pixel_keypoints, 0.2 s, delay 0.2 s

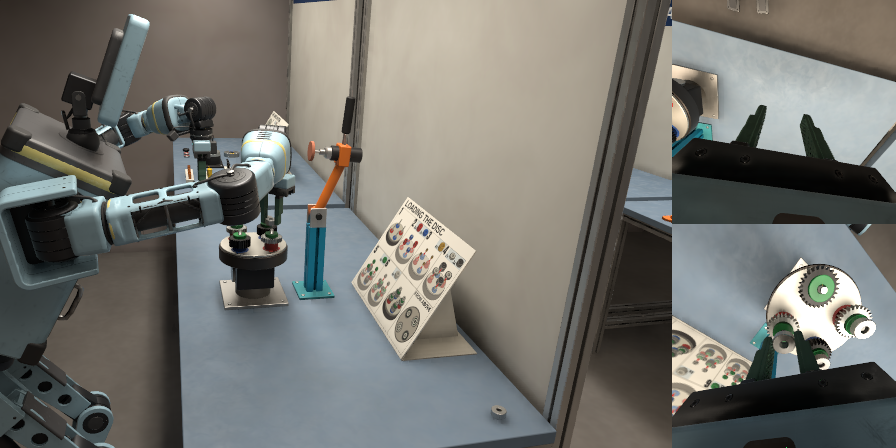R -168 -13 1519, -6 94 33, -92 -18 35, 29. L -406 -138 1779, -5 95 32, -27 -32 91, 48. Base. Camera 719, 6 -95 -32

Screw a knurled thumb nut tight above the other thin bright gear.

R435428501439496505431493498 L365372500
